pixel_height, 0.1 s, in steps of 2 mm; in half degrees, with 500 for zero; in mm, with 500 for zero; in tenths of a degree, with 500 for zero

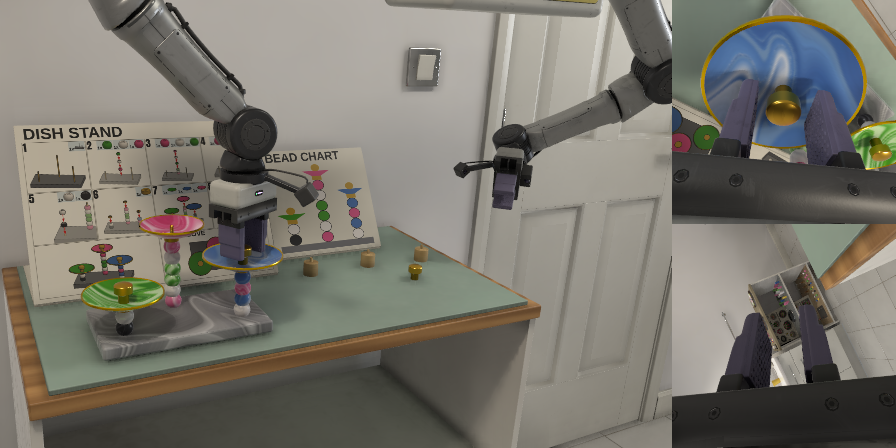R 352 334 1342, -26 44 -86, 13 90 42, 26. L -120 342 984, 0 100 0, -52 0 -86, 40. Base. Camera 1304, 2 29 96, 100 -5 0

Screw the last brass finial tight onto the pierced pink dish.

R503196485 L242244482500444501500 B500500500
